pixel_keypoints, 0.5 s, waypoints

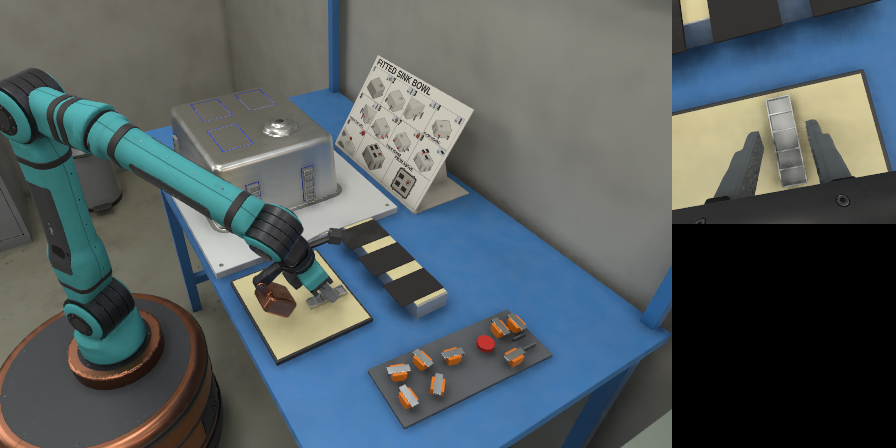R -20 136 1060, 41 54 74, 50 54 -67, 42. Base. Camera 794, 0 -78 -63

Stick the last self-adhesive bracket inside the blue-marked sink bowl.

R464559509483586508496614508 B500500500
